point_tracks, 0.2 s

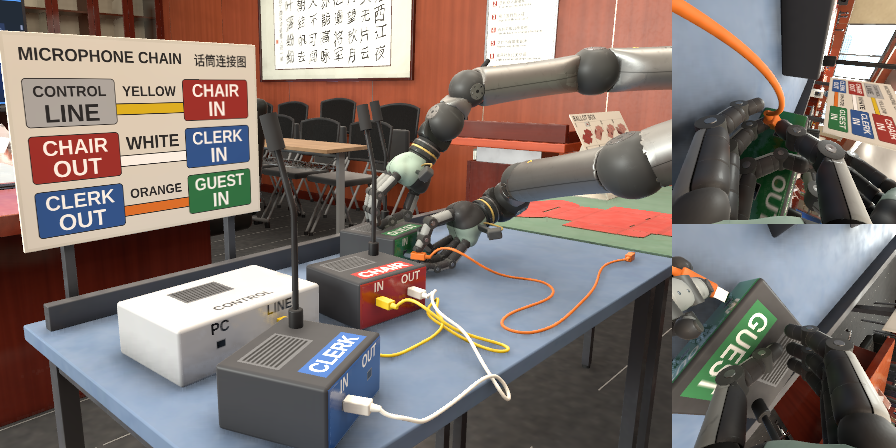R 87 -9 1199, -55 83 2, -79 -52 -32, 3, tips 0 -10 145, 23 10 147, 0 10 147, -23 10 147. L 161 45 1154, -85 42 -33, -31 -88 -35, 3, tips 0 -1 141, 23 -31 149, 0 -22 149, -23 19 112. Base. Camera 1135, 0 -97 -22
0: (412.0, 168.4, 1.197)
1: (383.1, 221.5, 1.202)
2: (374.3, 215.5, 1.195)
3: (0.000, -0.010, 0.145)
4: (0.023, 0.010, 0.147)
5: (0.000, 0.010, 0.147)
6: (-0.023, 0.010, 0.147)
10: (467.2, 219.9, 1.193)
11: (417.3, 240.9, 1.150)
12: (420.4, 251.4, 1.158)
13: (0.000, -0.001, 0.141)
14: (0.023, -0.031, 0.149)
15: (0.000, -0.022, 0.149)
16: (-0.023, 0.019, 0.112)
base: (0.000, 0.000, 0.000)

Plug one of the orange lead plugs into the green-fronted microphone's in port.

0: (411.7, 172.6, 1.198)
1: (386.2, 227.8, 1.206)
2: (371.6, 218.1, 1.193)
3: (0.000, -0.025, 0.150)
10: (470.9, 220.8, 1.179)
11: (417.8, 242.1, 1.147)
12: (420.8, 251.2, 1.154)
13: (0.000, -0.006, 0.138)
15: (0.000, -0.009, 0.146)
